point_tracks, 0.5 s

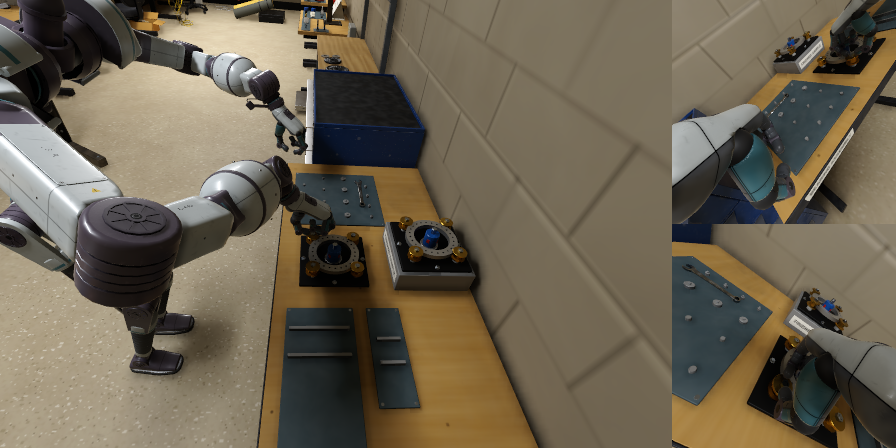R -70 35 1013, -8 76 65, 100 4 9, 6, tips 23 39 133, 27 76 135, 8 55 81. L -171 -274 1263, -8 74 66, -93 -30 23, 9, tips 24 -37 133, 27 -79 135, 8 -54 93. Base. Camera 1554, 8 -74 -66
0: (314.0, 203.4, 0.935)
1: (308.0, 234.3, 1.011)
2: (316.6, 234.6, 1.014)
3: (0.023, 0.039, 0.133)
4: (0.027, 0.076, 0.135)
5: (0.008, 0.055, 0.081)
10: (290.2, 121.8, 1.184)
11: (287.1, 150.5, 1.266)
12: (293.9, 152.4, 1.260)
13: (0.024, -0.037, 0.133)
14: (0.027, -0.079, 0.135)
15: (0.008, -0.054, 0.093)
base: (0.000, 0.000, 0.000)

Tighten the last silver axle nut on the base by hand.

0: (315.0, 203.6, 0.933)
1: (310.1, 236.1, 1.005)
2: (316.3, 232.4, 1.019)
3: (0.024, 0.040, 0.133)
5: (0.008, 0.055, 0.092)
10: (290.4, 121.7, 1.184)
11: (287.3, 150.4, 1.266)
12: (294.0, 152.3, 1.260)
